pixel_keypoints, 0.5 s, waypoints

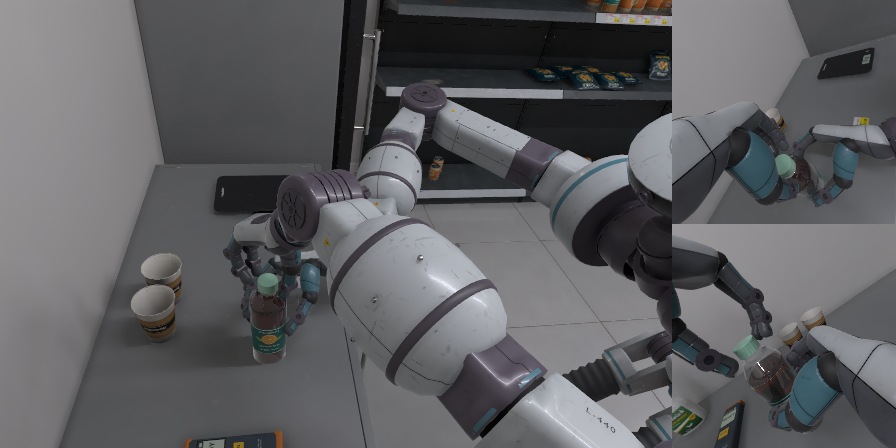R -118 169 818, -38 83 -41, -92 -29 26, 60, tips 22 18 153, 30 98 154, 6 99 154. L -114 93 754, -7 79 62, 81 41 -43, 49, tips 21 -23 153, 30 -92 154, 6 -93 155. Camera 1618, 7 -78 -62

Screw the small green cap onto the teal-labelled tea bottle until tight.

R461552500450647502419628498t502516498i499490500m500494499 L430497500447593504416569497t500498500i500500500m500501500
